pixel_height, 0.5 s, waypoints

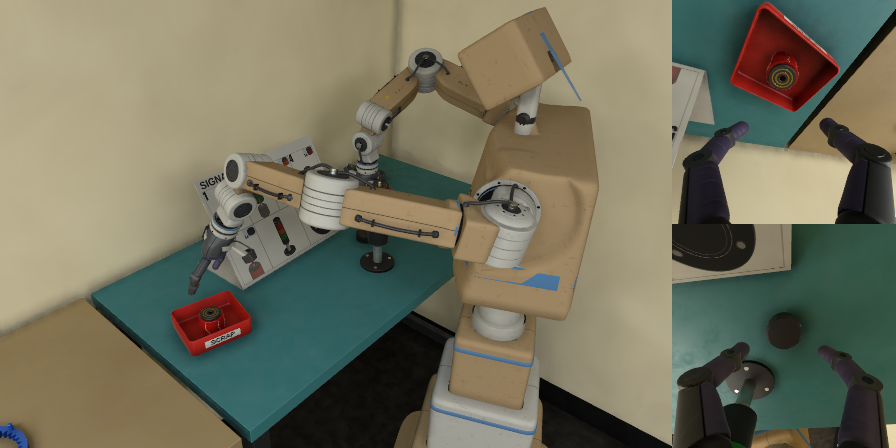R 79 794 1380, 0 100 -1, 76 0 65, 77, tips 0 -47 146, 0 47 147. L -299 717 987, -41 90 14, -34 0 -94, 80, tips 0 49 146, 0 -48 146. Base. Camera 871, -1 51 86, 100 1 0

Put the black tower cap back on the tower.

R364232018500500500501t500500500i500500500 L204275154500500500501t500500500i500500500 B500500500
